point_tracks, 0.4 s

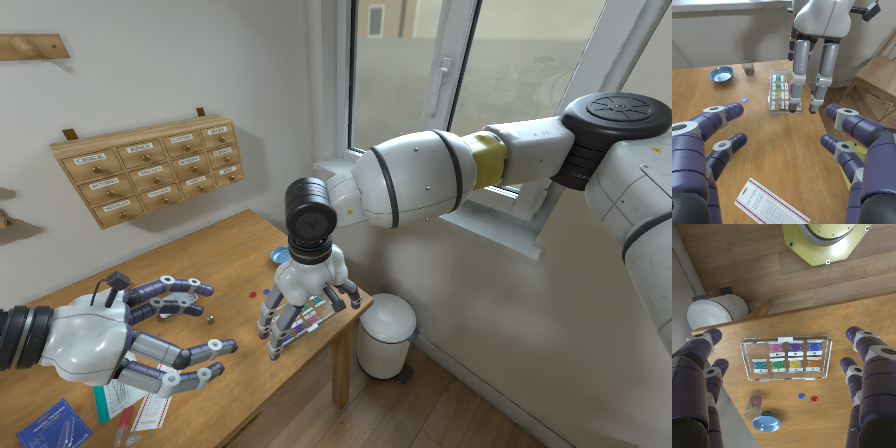R -60 233 668, -4 77 64, -82 34 -46, 202, tips 29 -117 235, 29 116 235, -29 116 235, -29 -117 235. L -270 216 555, 65 23 73, 58 48 -66, 136, tips 29 81 235, 29 -80 235, -29 -80 235, -29 81 235. Camera 647, 0 -81 -59
0: (310.6, 286.2, 0.591)
1: (346.3, 294.9, 0.719)
2: (270.4, 339.3, 0.616)
3: (0.029, -0.117, 0.235)
4: (0.029, 0.116, 0.235)
5: (-0.029, 0.116, 0.235)
6: (-0.029, -0.117, 0.235)
10: (138.8, 329.6, 0.468)
11: (217.0, 356.1, 0.504)
12: (197.9, 301.1, 0.607)
13: (0.029, 0.081, 0.235)
14: (0.029, -0.080, 0.235)
15: (-0.029, -0.080, 0.235)
16: (-0.029, 0.081, 0.235)

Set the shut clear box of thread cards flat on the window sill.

0: (304.6, 282.4, 0.609)
1: (339.7, 291.4, 0.739)
2: (265.4, 334.2, 0.633)
6: (-0.029, -0.116, 0.235)
10: (138.8, 329.7, 0.468)
11: (217.0, 356.3, 0.504)
12: (197.9, 301.1, 0.607)
13: (0.029, 0.080, 0.235)
14: (0.029, -0.080, 0.234)
16: (-0.029, 0.080, 0.235)
